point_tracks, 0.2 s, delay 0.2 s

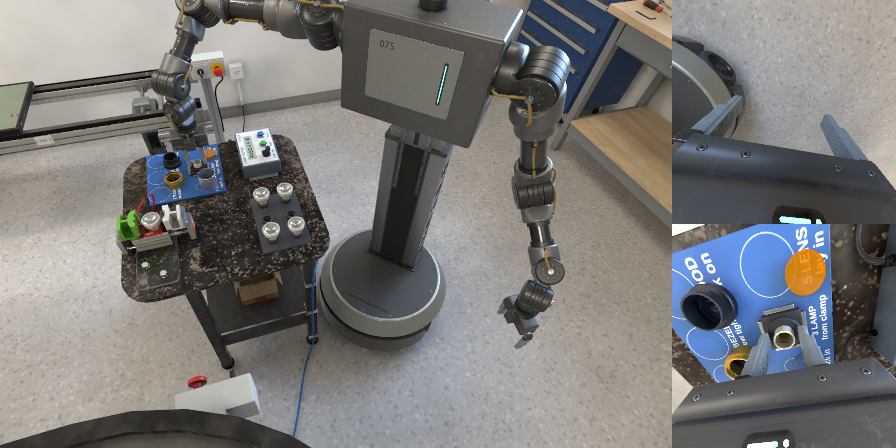R -473 -214 1372, -2 64 77, 96 -21 20, 39. L 563 337 1311, -2 64 77, 20 76 -62, 110. Base. Camera 1730, 2 -64 -77
0: (186.3, 131.0, 1.280)
1: (186.6, 161.5, 1.366)
2: (204.4, 158.4, 1.378)
10: (522.8, 309.4, 1.218)
11: (518.6, 345.9, 1.270)
12: (499.7, 309.1, 1.351)
base: (0.000, 0.000, 0.000)

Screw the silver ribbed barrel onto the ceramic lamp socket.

0: (187.7, 128.1, 1.227)
1: (182.2, 162.1, 1.307)
2: (212.5, 154.5, 1.333)
10: (522.8, 309.4, 1.218)
11: (518.6, 345.9, 1.271)
12: (499.7, 309.1, 1.351)
